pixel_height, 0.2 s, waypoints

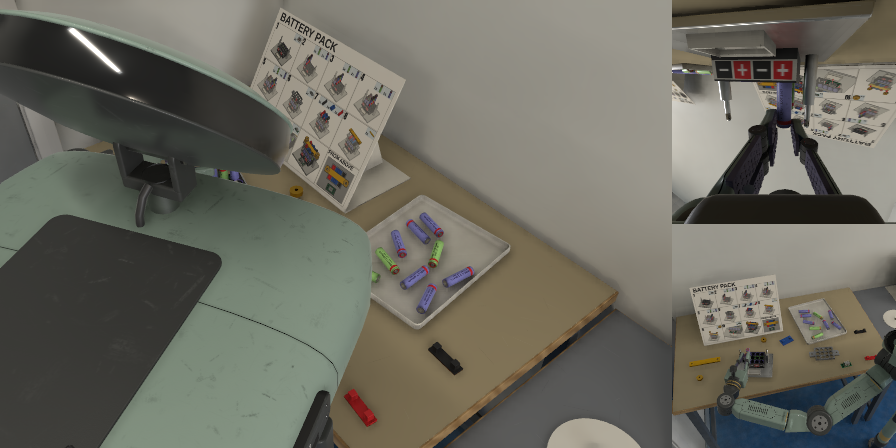R -268 829 1123, 97 8 24, -25 2 97, 17. Base. Camera 925, 0 67 75, 100 0 0

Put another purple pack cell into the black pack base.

R205167080500500500515 B500500500
